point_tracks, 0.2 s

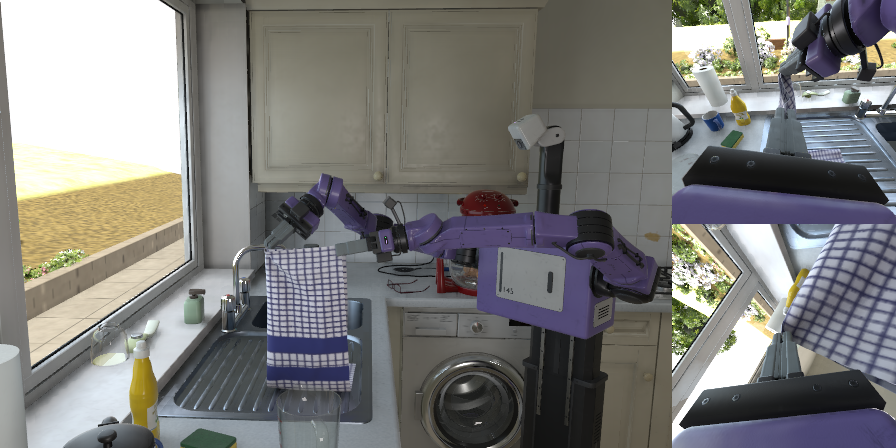R -154 45 1316, -65 62 -45, 75 64 -20, 2. L 12 60 1298, -98 18 10, 11 8 99, 3. Camera 634, 0 -99 -15
0: (304.0, 211.1, 1.370)
1: (266.6, 239.0, 1.319)
2: (273.3, 245.0, 1.314)
10: (390.9, 239.3, 1.287)
11: (340.6, 248.8, 1.310)
12: (339.6, 248.5, 1.287)

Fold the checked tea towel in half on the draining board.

0: (300.8, 225.8, 1.335)
1: (263.3, 257.5, 1.289)
2: (270.3, 264.1, 1.289)
10: (390.4, 257.6, 1.264)
11: (339.1, 267.8, 1.283)
12: (338.4, 268.1, 1.262)
